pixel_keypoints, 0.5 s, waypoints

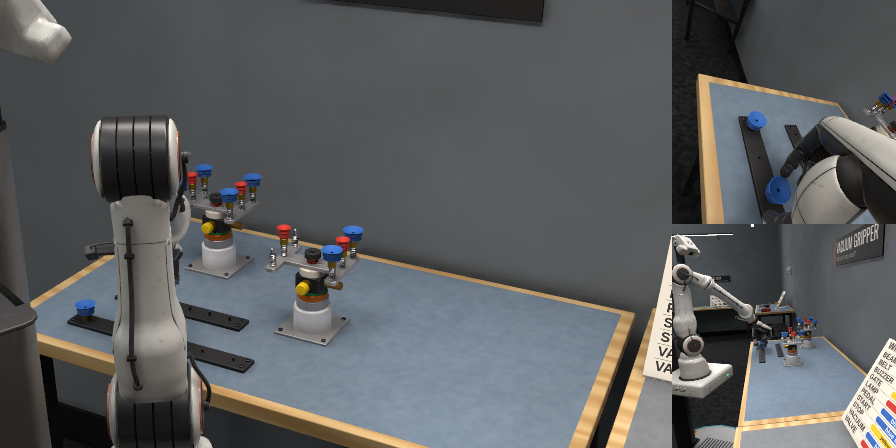R -356 174 1744, -1 92 40, -35 -38 86, 32, tips 21 30 176, 22 104 178, 9 62 105, -15 57 94, -30 56 84. Camera 917, 1 -91 -41

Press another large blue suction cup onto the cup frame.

R303556502310652503305634500t500503500i500498500m500500500r500500500l500501499
